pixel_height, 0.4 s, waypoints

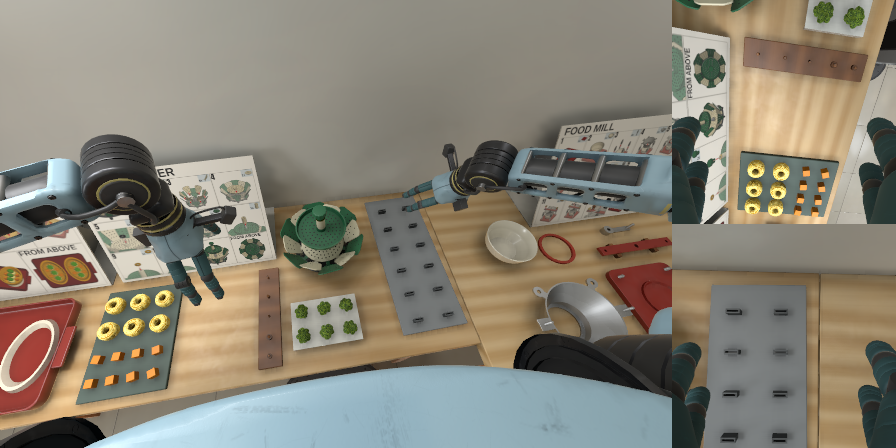R 248 523 415, -8 91 42, 98 0 19, 112, tips 18 -66 131, 19 65 131, -19 65 132, -19 -65 131. L -236 435 198, 1 100 -2, 28 -2 -96, 112, tips 19 66 131, 19 -66 131, -19 -66 131, -19 66 131. Base. Head -9 57. Camera 697, 0 84 54, 100 0 0

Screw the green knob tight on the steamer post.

done
